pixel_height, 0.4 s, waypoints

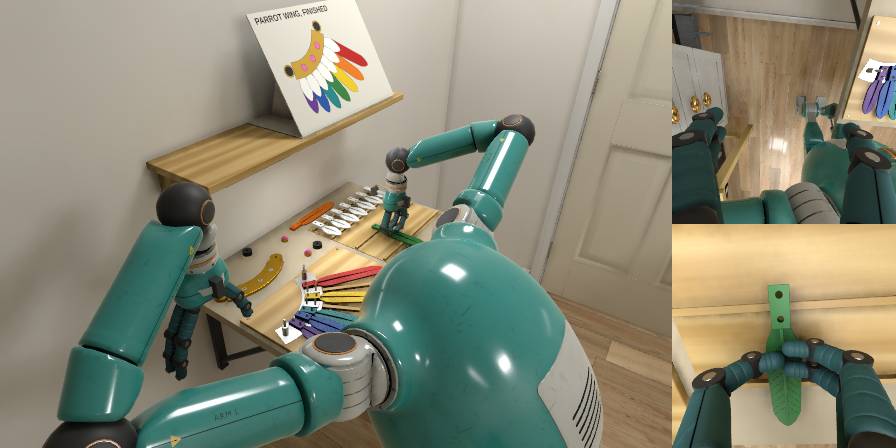R 156 760 1165, -3 100 0, 61 1 80, 0, tips 0 -9 129, 12 6 130, -12 7 130. L -203 539 530, 0 100 0, 58 0 82, 126, tips 0 75 145, 12 -74 147, -12 -74 147. Base. Camera 774, -1 53 85, 100 2 0

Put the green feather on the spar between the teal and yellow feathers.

R391228028500500500501t500504498i500495498m500496499 L212335235 B500500500
